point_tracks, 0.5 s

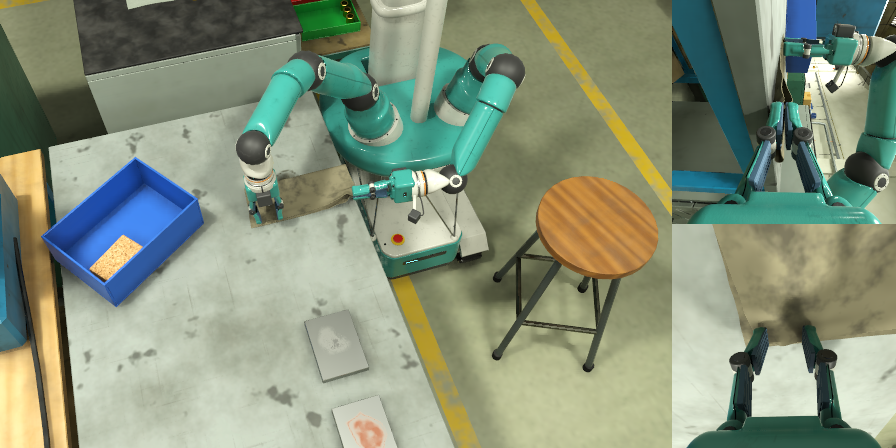R -160 -22 1631, 5 59 81, 98 -20 9, 39. L 54 -76 1672, -99 14 -5, -4 -58 -82, 2. Camera 2222, 1 -56 -83
0: (259.9, 181.3, 1.534)
1: (254.6, 216.3, 1.628)
2: (279.3, 211.2, 1.634)
10: (406.1, 184.8, 1.678)
11: (357.2, 188.8, 1.663)
12: (357.3, 194.3, 1.681)

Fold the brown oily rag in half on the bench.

0: (257.2, 182.3, 1.533)
1: (252.2, 217.2, 1.628)
2: (276.9, 212.1, 1.633)
10: (405.8, 185.2, 1.679)
11: (356.9, 189.6, 1.666)
12: (357.1, 194.7, 1.683)
